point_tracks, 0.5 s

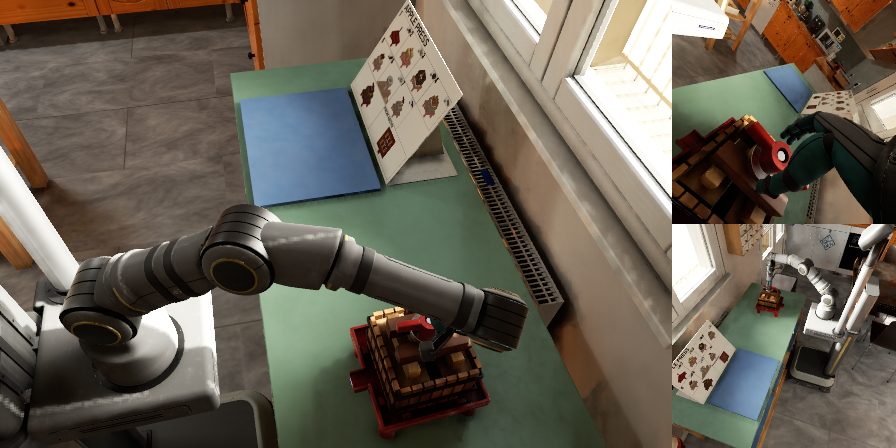R 149 156 842, -1 63 78, -28 -75 60, 62, tips 13 2 105, 18 76 106, 4 76 105. Base. Camera 987, 1 -63 -78
0: (440.7, 279.7, 0.748)
1: (438.6, 343.2, 0.817)
2: (418.7, 298.9, 0.866)
3: (0.013, 0.002, 0.105)
4: (0.018, 0.076, 0.106)
5: (0.004, 0.076, 0.105)
base: (0.000, 0.000, 0.000)

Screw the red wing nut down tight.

0: (439.7, 280.6, 0.751)
1: (435.1, 338.1, 0.826)
2: (420.3, 304.8, 0.863)
3: (0.013, 0.017, 0.105)
4: (0.018, 0.065, 0.105)
5: (0.004, 0.068, 0.105)
